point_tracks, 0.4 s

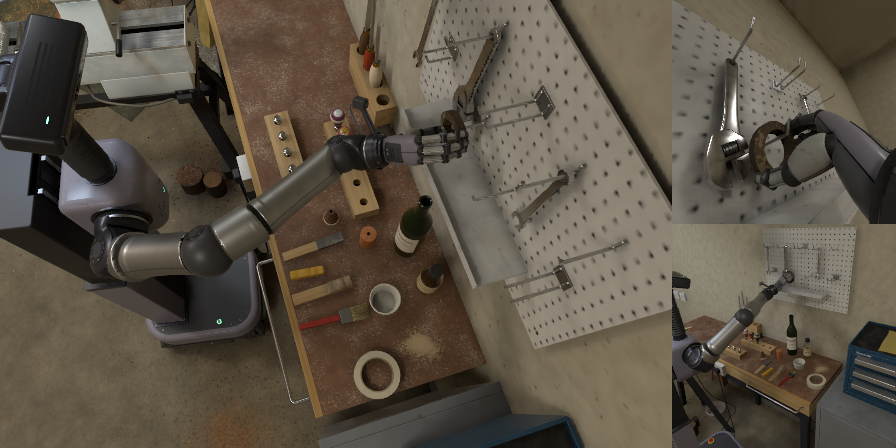R 194 -153 818, 96 -27 10, 20 36 -91, 63, tips 13 2 105, 18 78 105, 3 78 105, -11 74 102. Camera 1255, 0 -35 -94
0: (382.7, 150.5, 0.806)
1: (440.3, 127.7, 0.856)
2: (460.8, 136.9, 0.780)
3: (0.013, 0.002, 0.105)
4: (0.018, 0.078, 0.105)
5: (0.003, 0.078, 0.105)
6: (-0.011, 0.074, 0.102)

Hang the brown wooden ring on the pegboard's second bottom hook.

0: (382.0, 152.4, 0.811)
1: (441.0, 130.3, 0.854)
2: (457.6, 138.0, 0.792)
3: (0.014, 0.022, 0.104)
4: (0.017, 0.063, 0.105)
5: (0.003, 0.073, 0.105)
6: (-0.010, 0.074, 0.102)
